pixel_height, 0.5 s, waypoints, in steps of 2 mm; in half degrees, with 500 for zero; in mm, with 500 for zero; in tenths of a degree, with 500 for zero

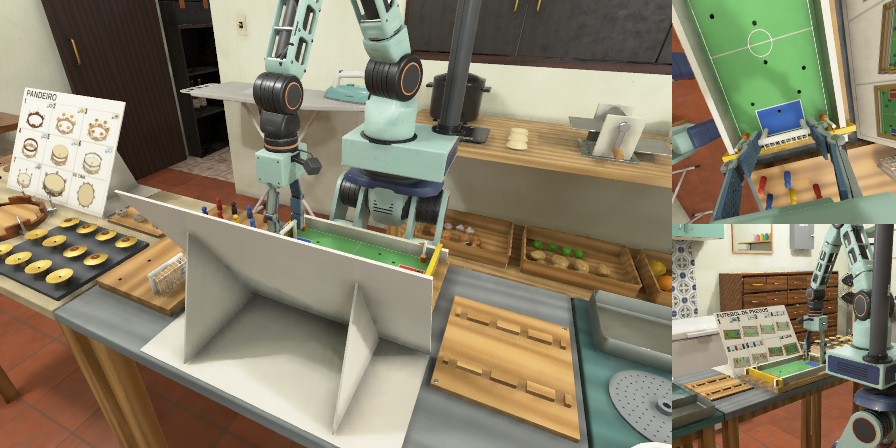R -102 410 677, -1 100 0, -42 0 -91, 76. Base. Camera 1296, 1 50 86, 100 -1 0

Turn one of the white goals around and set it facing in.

R285229442500500500510 B500500500
